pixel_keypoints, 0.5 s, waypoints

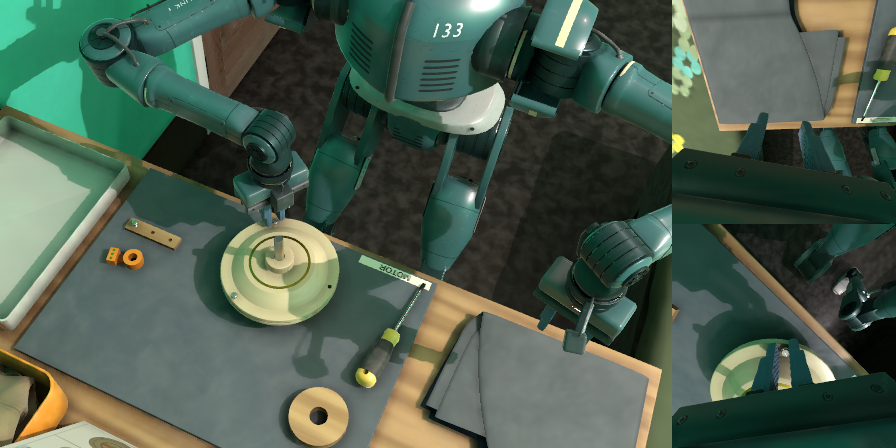R -106 -15 1240, -4 54 84, 85 -43 32, 14. L 310 149 1011, -4 55 84, -77 -55 32, 40. Base. Camera 1104, 4 -55 -83

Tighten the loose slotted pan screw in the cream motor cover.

R437422501431483506447487495 L751598500704640500742678501 B500500500
